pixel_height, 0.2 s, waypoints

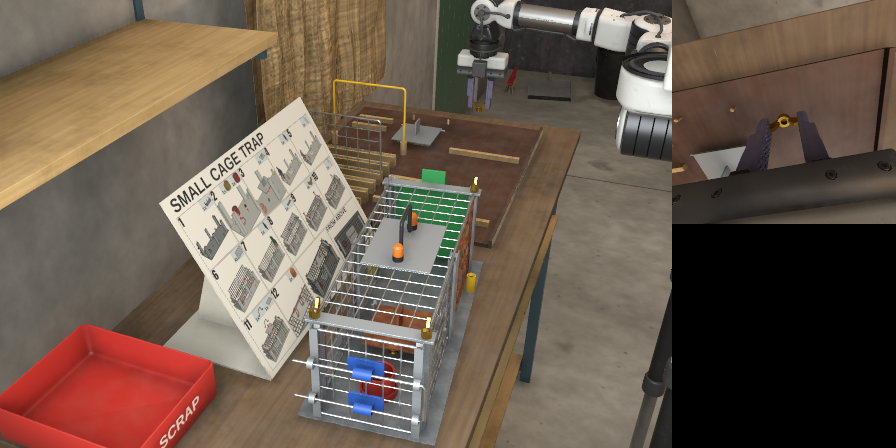R 332 652 1663, 0 100 -1, 93 0 -36, 31. Base. Camera 732, -1 51 86, 100 2 0

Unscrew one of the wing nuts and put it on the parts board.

R480111048500504500470
